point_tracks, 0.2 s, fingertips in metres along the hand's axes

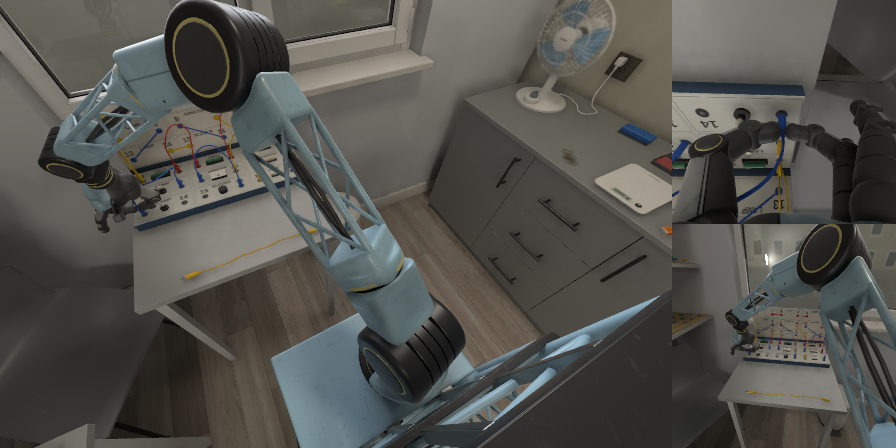R -585 -44 823, -16 36 92, -91 31 -28, 4, tips 0 -16 158, 30 95 176, 0 11 161, -30 95 177. Base. Camera 693, 0 -60 -80
0: (114.2, 189.1, 0.713)
1: (141.7, 207.0, 0.827)
2: (132.8, 209.4, 0.820)
3 thumb: (0.000, -0.016, 0.158)
4 index: (0.030, 0.095, 0.176)
5 middle: (0.000, 0.011, 0.161)
6 ring: (-0.030, 0.095, 0.177)
base: (0.000, 0.000, 0.000)

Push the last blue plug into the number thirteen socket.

0: (117.8, 192.3, 0.724)
1: (143.9, 209.8, 0.837)
2: (136.5, 211.8, 0.832)
3 thumb: (0.000, -0.003, 0.150)
4 index: (0.030, 0.094, 0.177)
5 middle: (0.000, -0.011, 0.147)
6 ring: (-0.030, 0.094, 0.176)
